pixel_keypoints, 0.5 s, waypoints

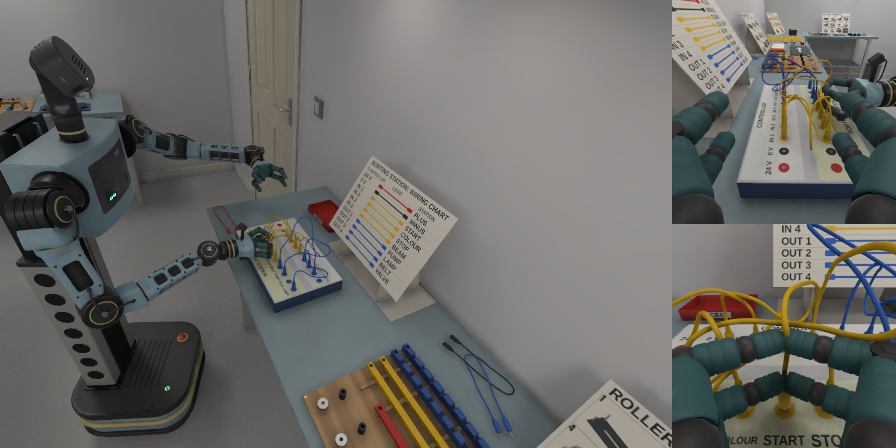R -209 54 1194, 85 -17 49, 50 54 -68, 0, tips 19 -5 109, 19 6 108, -19 7 109, -19 -6 109. L -243 -157 1329, 49 59 -64, -86 22 -45, 84, tips 19 50 131, 19 -50 131, -19 -50 131, -19 50 131. Base. Camera 862, 9 -81 -58

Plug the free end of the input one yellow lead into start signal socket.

R404539508437526508439531508t500513488i500482482m500481481r500519480 L425414500422441498449434502t500499500i500500500m500500500r500500501 B500500500
